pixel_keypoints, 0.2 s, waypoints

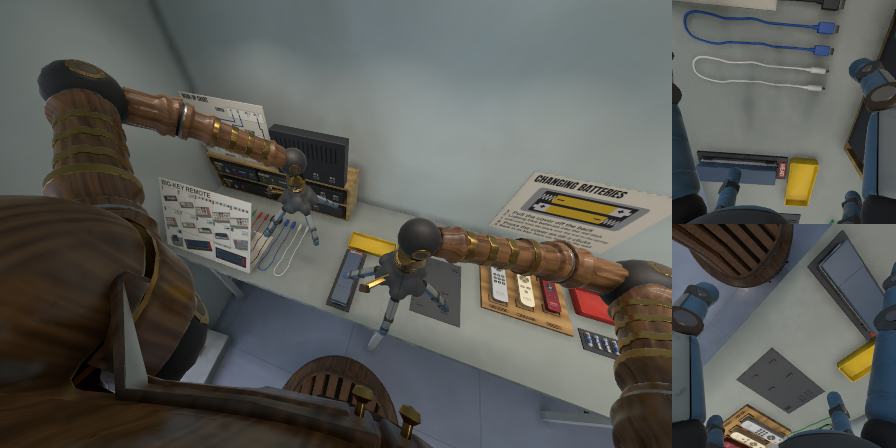R 165 205 665, 0 62 78, 34 -74 58, 195, tips 0 -110 179, 143 0 160, 0 110 179, -146 0 157. L -129 -8 888, 0 62 78, -50 -68 54, 195, tips 0 110 179, 146 0 158, 0 -110 179, -146 0 158. Base. Head 20 52. Camera 839, 0 -62 -79

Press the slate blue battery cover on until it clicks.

done
